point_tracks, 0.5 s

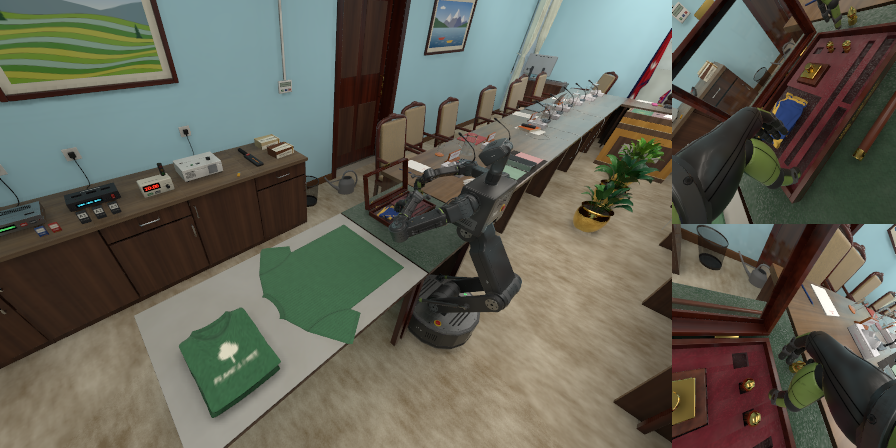R 598 -243 2065, -3 78 62, -3 -62 78, 49, tips 15 15 124, 24 79 126, 6 79 125, -10 40 66, -21 39 60. L 432 -65 1795, -4 78 62, 29 60 -74, 56, tips 15 -11 124, 21 -83 125, 4 -82 125, -12 -83 122, -28 -85 109. Base. Camera 1147, 4 -78 -62
0: (419.7, 175.5, 1.990)
1: (417.3, 192.5, 2.038)
2: (414.9, 187.6, 2.092)
3: (0.015, 0.015, 0.124)
4: (0.024, 0.079, 0.126)
5: (0.006, 0.079, 0.125)
6: (-0.010, 0.040, 0.066)
7: (-0.021, 0.039, 0.060)
10: (406.0, 197.1, 1.721)
11: (405.3, 216.3, 1.767)
12: (399.7, 209.4, 1.824)
13: (0.015, -0.011, 0.124)
14: (0.021, -0.083, 0.125)
15: (0.004, -0.082, 0.125)
16: (-0.012, -0.083, 0.122)
17: (-0.028, -0.085, 0.109)
base: (0.000, 0.000, 0.000)

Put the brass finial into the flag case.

0: (424.5, 172.5, 2.034)
1: (422.0, 189.2, 2.081)
2: (419.6, 184.5, 2.135)
7: (-0.021, 0.039, 0.059)
10: (406.1, 197.1, 1.721)
11: (405.3, 216.2, 1.767)
12: (399.7, 209.4, 1.824)
15: (0.004, -0.083, 0.125)
